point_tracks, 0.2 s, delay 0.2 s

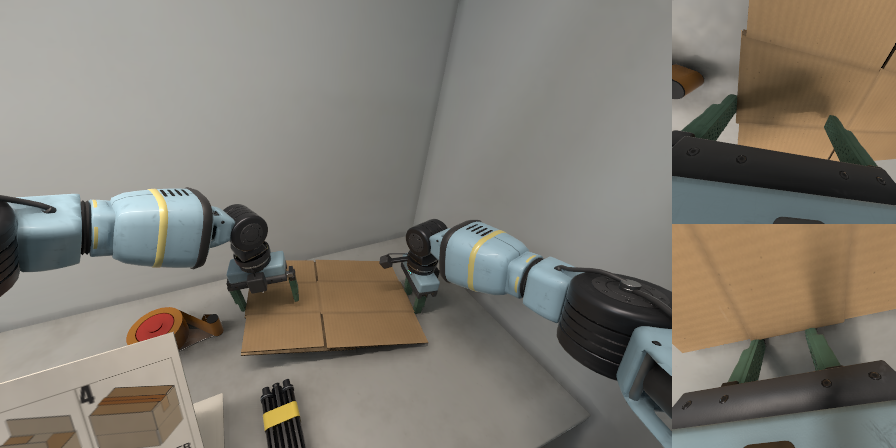R 204 202 690, 1 83 56, -15 -56 82, 51. L -152 175 595, 9 81 58, 98 -17 8, 110. Base. Head 0 34. Camera 1367, 0 -83 -56
0: (419.5, 265.8, 0.622)
1: (417.0, 309.9, 0.661)
2: (406.5, 288.6, 0.719)
10: (254.6, 261.0, 0.526)
11: (296.8, 293.7, 0.601)
12: (239.9, 304.4, 0.590)
base: (0.000, 0.000, 0.000)
head: (-0.001, 0.599)

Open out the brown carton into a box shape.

0: (417.7, 266.1, 0.622)
1: (415.0, 310.2, 0.661)
2: (404.5, 288.9, 0.718)
10: (255.5, 275.8, 0.550)
11: (296.6, 305.1, 0.624)
12: (242.2, 316.0, 0.615)
base: (0.000, 0.000, 0.001)
head: (-0.002, 0.600)
